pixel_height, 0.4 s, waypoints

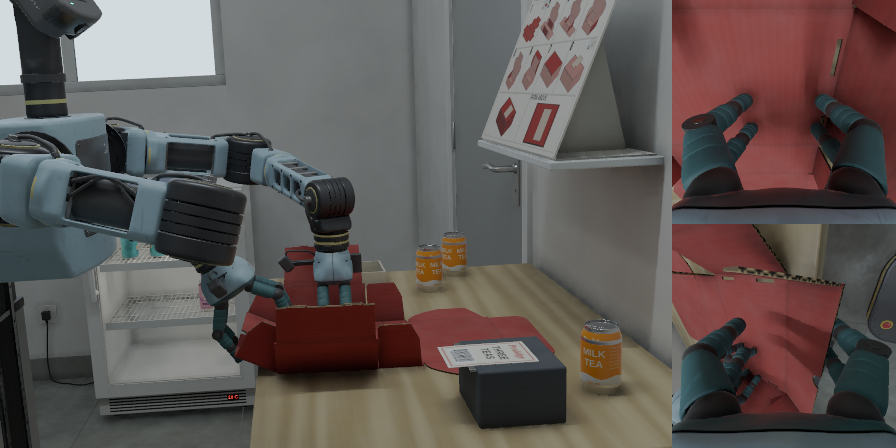R -130 385 1177, 51 86 2, -86 51 -3, 82, tips 19 -47 131, 19 51 131, -19 50 131, -19 -48 131. L -21 415 1296, 0 100 0, -2 0 100, 64, tips 19 40 131, 19 -40 131, -19 -39 131, -19 40 131. Base. Camera 433, -1 18 98, 100 5 0

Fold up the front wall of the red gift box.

R285322062499500536485t500500500i500495500m500497500r500500500 L335326013502500499502t500500500i500499500m500501500r500500500 B500500500
